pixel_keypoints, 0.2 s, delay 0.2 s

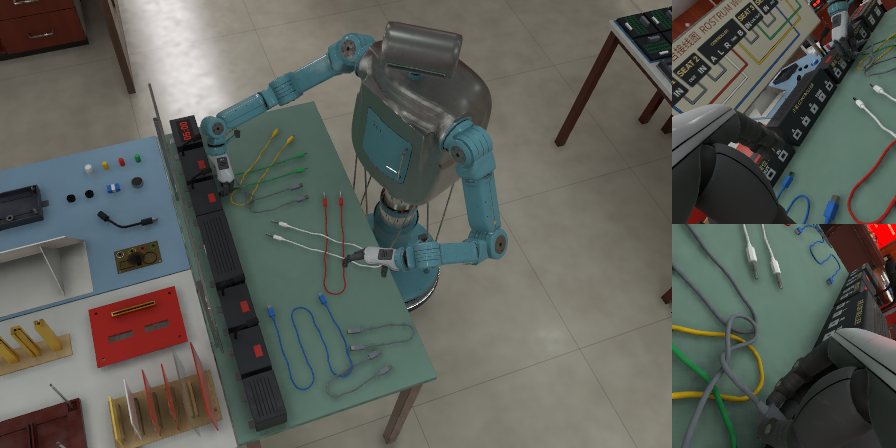R -376 -119 2150, -20 58 79, 39 79 -48, 10, tips 15 32 124, 21 57 125, 5 57 125. L 86 127 1843, -33 46 82, 92 34 18, 96, tips 15 12 123, 21 -106 124, 4 -106 125. Base. Camera 1795, 4 -54 -84

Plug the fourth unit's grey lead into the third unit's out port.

R386413499383444497385450500t501527489i499485493m500489494 L544537500 B500500500
